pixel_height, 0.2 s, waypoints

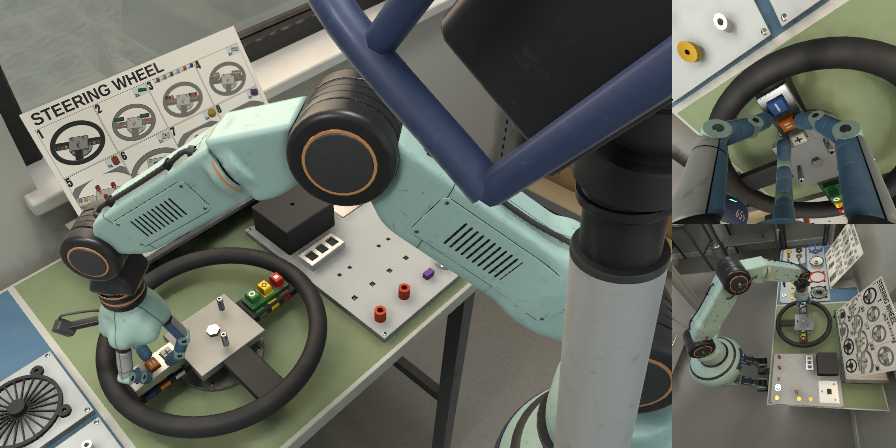R -305 748 526, 0 100 0, 27 0 96, 30, tips 0 -23 145, 19 11 145, -20 12 145. Base. Camera 823, -3 68 74, 100 5 0

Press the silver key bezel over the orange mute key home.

R152361075500500500495t500500500i500500500m501500500 B500500500
